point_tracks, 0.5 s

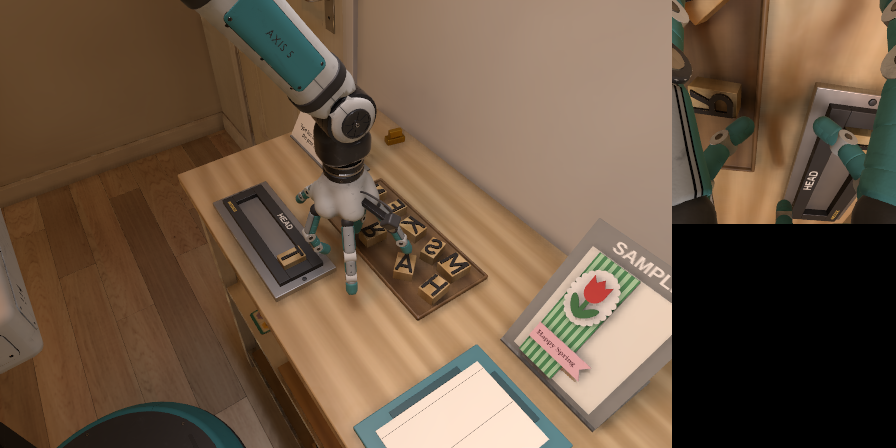R 15 26 780, 3 69 72, -97 -14 17, 154, tips 0 -102 141, 96 -31 141, 20 28 147, -69 95 129, -33 -11 147. Base. Camera 630, -2 -69 -72
0: (342.8, 185.0, 0.693)
1: (395.8, 246.5, 0.765)
2: (294.2, 231.2, 0.795)
3: (0.000, -0.102, 0.141)
4: (0.096, -0.031, 0.141)
5: (0.020, 0.028, 0.147)
6: (-0.069, 0.095, 0.129)
7: (-0.033, -0.011, 0.147)
base: (0.000, 0.000, 0.000)

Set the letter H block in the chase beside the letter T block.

0: (344.7, 186.1, 0.693)
1: (397.3, 247.6, 0.765)
2: (295.6, 232.1, 0.795)
4: (0.095, -0.031, 0.141)
base: (0.048, -0.116, 0.000)
